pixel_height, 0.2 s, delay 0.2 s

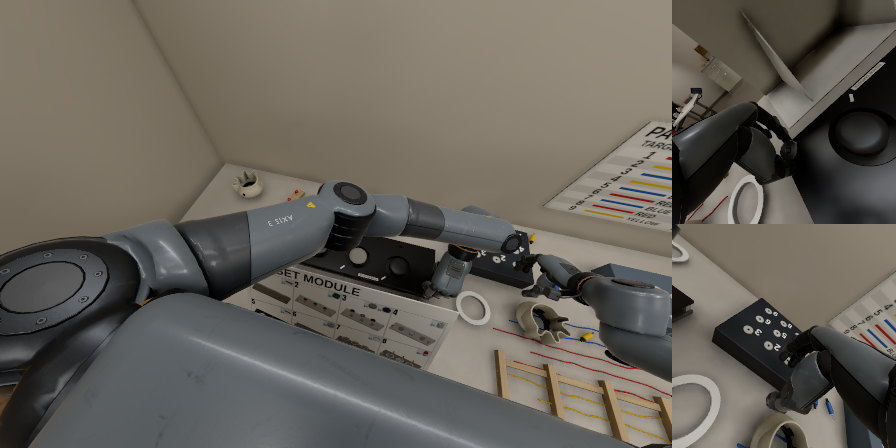R 499 579 196, -1 100 0, 27 0 96, 52, tips 17 12 124, 27 81 124, 6 81 125, -13 40 67. L 266 628 191, 0 100 -1, 40 0 91, 11, tips 15 -27 123, 25 -65 125, 6 -44 64, -14 -43 57. Base. Head 17 57. Camera 685, 0 84 54, 100 0 0

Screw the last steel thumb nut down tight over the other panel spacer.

R524279106500500500499t500500500i500500500m500500500r500500500 L430286057500500500509t501508500i501491500m500501504r500501504 B500500500
